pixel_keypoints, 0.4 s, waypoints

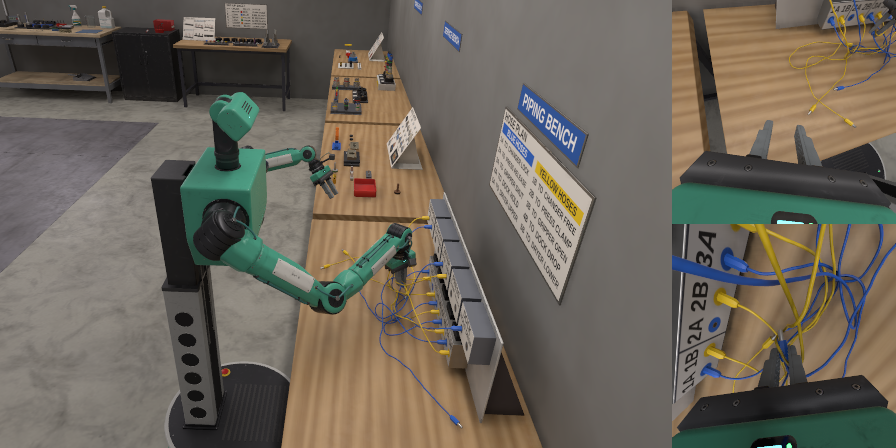R 245 215 1837, 10 85 51, -84 35 -41, 13. L -13 -134 2178, 52 84 16, -45 43 -78, 33. Base. Camera 1184, 3 -87 -50

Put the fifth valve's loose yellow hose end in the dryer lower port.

R563545499565582498560586501 L482420500 B500500500
